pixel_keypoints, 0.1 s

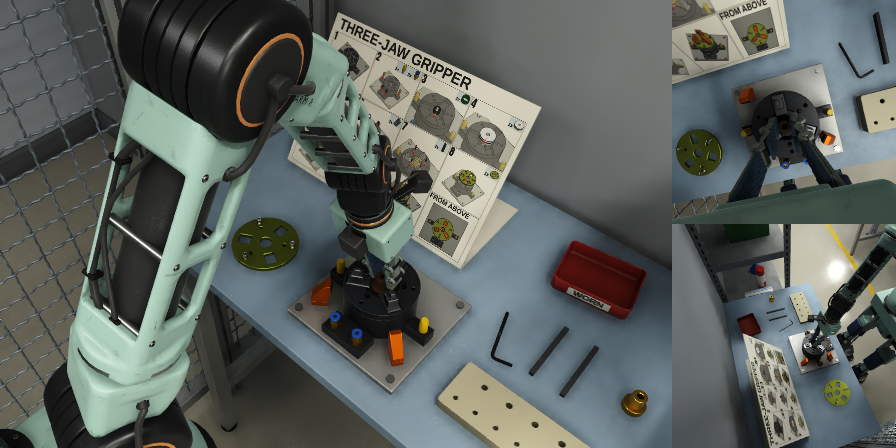R 73 72 966, 17 51 84, 74 50 -45, 20. Base. Camera 867, 1 -67 -74

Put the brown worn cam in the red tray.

R538510498542563494552574503 B500500500
